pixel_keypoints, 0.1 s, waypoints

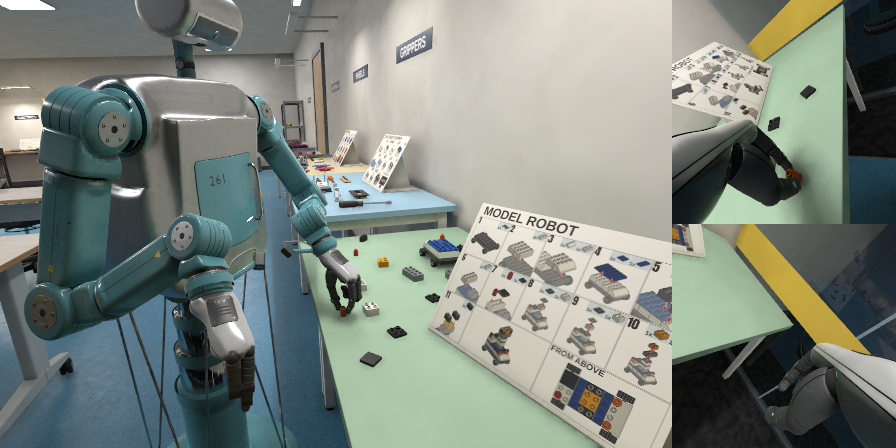R -130 231 525, 4 96 26, 44 22 -87, 15, tips 15 26 124, 15 68 125, 7 44 74. L 19 198 912, 4 96 26, -82 -12 56, 4, tips 15 -32 124, 16 -59 125, 6 -44 74. Base. Camera 458, -4 -96 -27

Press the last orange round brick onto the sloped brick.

R396631501403740497408759504t500500500i500500500m500500500 L510515504509585501515587505t502484495i502515495m500500495 B500500500
